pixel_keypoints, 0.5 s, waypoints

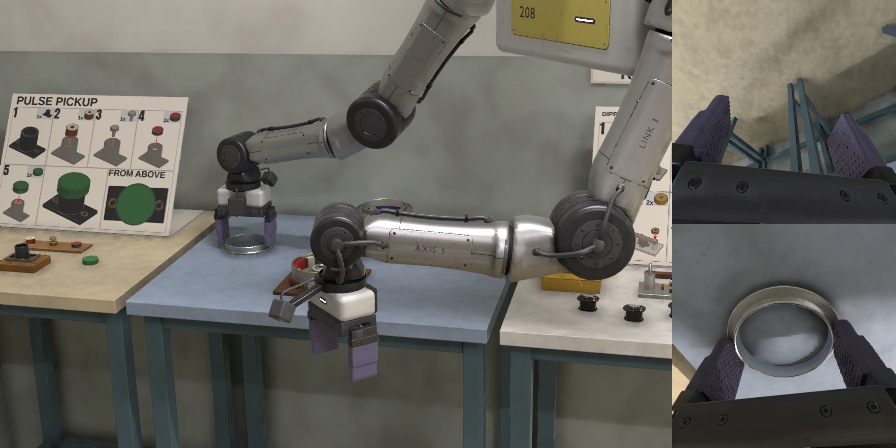R -177 26 2227, 4 95 30, 96 5 -28, 88. L 10 179 1523, 3 95 30, -49 -25 84, 94. Camera 710, -3 -95 -30

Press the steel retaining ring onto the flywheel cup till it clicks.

R410417492392502491436507493 L503571500486674500527717500
